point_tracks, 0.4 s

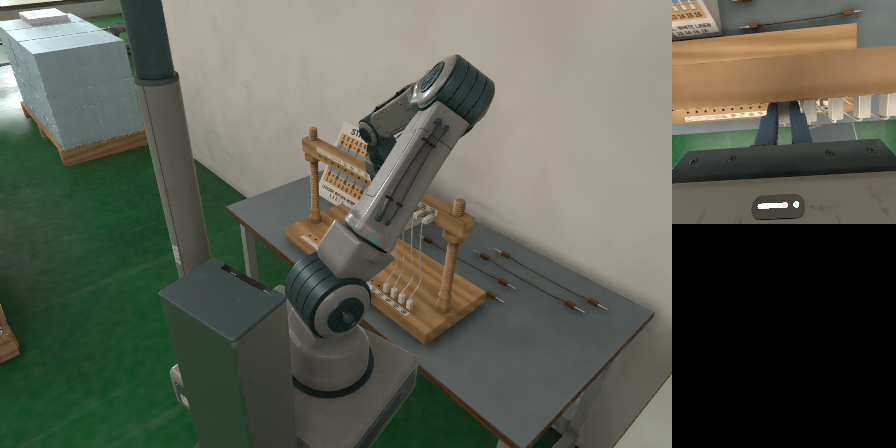R 148 -69 1272, 24 68 69, 64 43 -64, 13. Base. Camera 977, 0 -83 -55
0: (384.2, 161.0, 1.189)
1: (387.5, 194.1, 1.283)
2: (396.5, 199.1, 1.262)
base: (0.000, 0.000, 0.000)

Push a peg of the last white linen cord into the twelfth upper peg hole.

0: (384.5, 161.4, 1.189)
1: (385.8, 193.4, 1.287)
2: (398.9, 200.6, 1.256)
